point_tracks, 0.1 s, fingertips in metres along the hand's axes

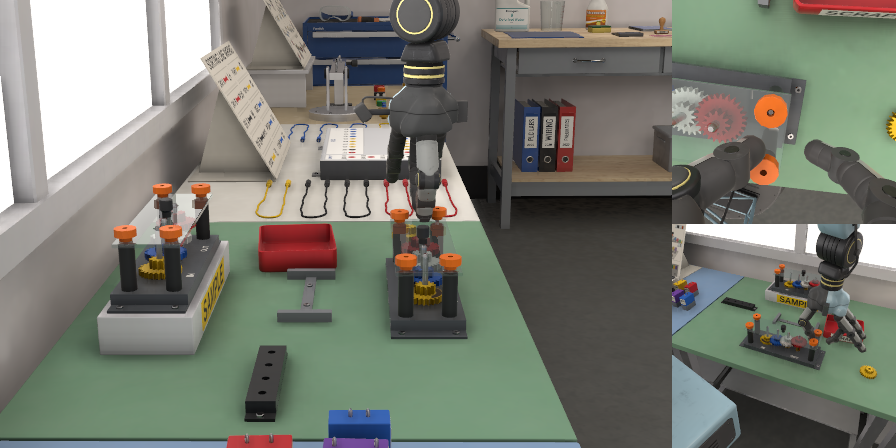R 129 -34 1430, 1 96 27, -6 -27 96, 33, tips 0 -28 175, 30 125 157, 0 28 178, -30 125 157. Base. Camera 462, -1 -96 -27
0: (422.1, 121.3, 1.398)
1: (423.2, 204.9, 1.404)
2: (418.0, 196.3, 1.456)
3 thumb: (0.000, -0.028, 0.175)
4 index: (0.030, 0.125, 0.157)
5 middle: (0.000, 0.028, 0.178)
6 ring: (-0.030, 0.125, 0.157)
base: (0.000, 0.000, 0.000)

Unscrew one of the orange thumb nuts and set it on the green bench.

0: (435.4, 121.9, 1.392)
1: (436.9, 206.1, 1.396)
2: (430.9, 197.0, 1.451)
3 thumb: (0.000, -0.031, 0.176)
